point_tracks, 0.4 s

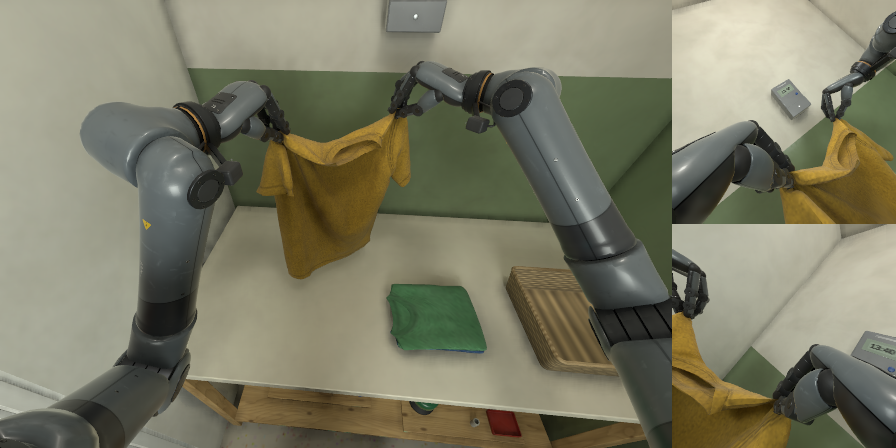R 125 -237 530, -51 19 84, -52 -84 -13, 0, tips 15 38 124, 24 49 125, 6 51 125, -13 48 121. L -99 -160 449, 32 8 94, -32 95 3, 0, tips 15 -40 125, 24 -54 126, 6 -52 126, -13 -47 121. Base. Head 6 43. Camera 1491, 0 -73 -68
0: (447.4, 66.6, 0.430)
1: (398.4, 111.6, 0.532)
2: (393.6, 102.8, 0.529)
3: (0.015, 0.038, 0.124)
4: (0.024, 0.049, 0.125)
5: (0.006, 0.051, 0.125)
6: (-0.013, 0.048, 0.121)
10: (228.9, 91.6, 0.335)
11: (275.9, 136.0, 0.449)
12: (279.6, 125.0, 0.448)
13: (0.015, -0.040, 0.125)
14: (0.024, -0.054, 0.126)
15: (0.006, -0.052, 0.126)
16: (-0.013, -0.047, 0.121)
base: (0.000, 0.000, 0.000)
head: (0.101, 0.752)

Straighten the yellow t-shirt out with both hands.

0: (436.2, 77.8, 0.394)
1: (391.6, 124.5, 0.502)
2: (387.0, 115.0, 0.501)
3: (0.021, 0.070, 0.110)
4: (0.022, 0.032, 0.116)
5: (0.006, 0.041, 0.120)
10: (202.5, 92.6, 0.333)
11: (255.7, 140.3, 0.446)
12: (259.8, 129.4, 0.447)
13: (0.021, -0.075, 0.109)
14: (0.022, -0.033, 0.117)
15: (0.006, -0.040, 0.120)
16: (-0.013, -0.048, 0.121)
head: (0.102, 0.754)
